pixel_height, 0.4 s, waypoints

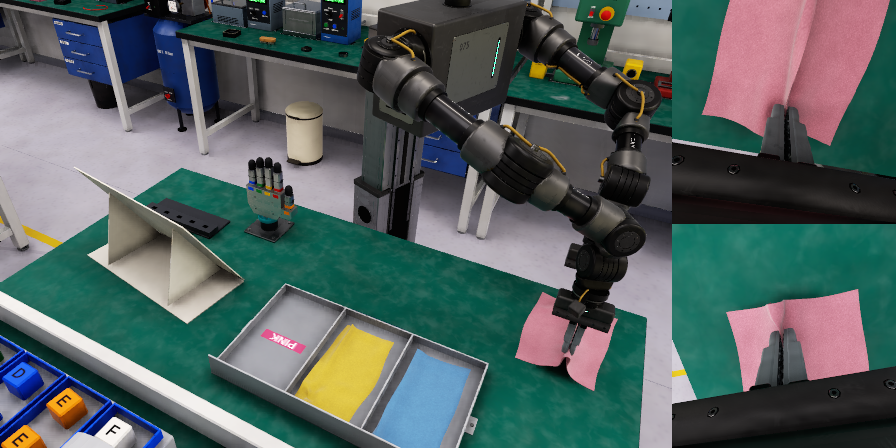R 517 868 741, -12 97 -23, -88 0 48, 2. L 601 868 898, -12 96 -24, -88 0 47, 3. Base. Camera 924, 1 59 81, 100 -1 0

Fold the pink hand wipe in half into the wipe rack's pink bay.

R571338084500500500499 L582287085500500500502 B500500500
